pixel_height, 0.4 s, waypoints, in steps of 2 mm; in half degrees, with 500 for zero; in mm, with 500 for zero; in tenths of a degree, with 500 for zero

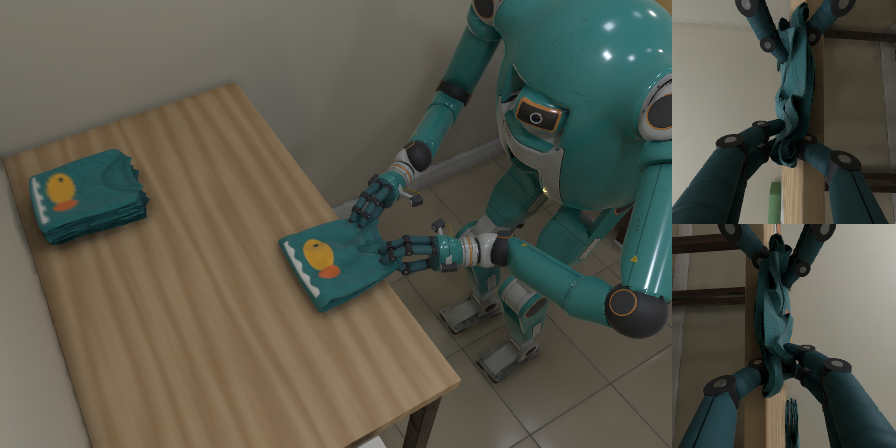R 50 970 825, -58 2 -81, -1 -100 -2, 4, tips 0 -14 147, 12 6 148, -12 7 147. L 104 970 729, -100 2 -8, 2 100 1, 1, tips 0 11 147, 12 -6 148, -12 -6 147. Base. Camera 1793, 0 76 64, 100 0 0

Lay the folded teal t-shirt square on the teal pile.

R340179486534500475496t500521490i500484492m500484492 L371217487503501457499t500479490i500516492m500516493 B500500500
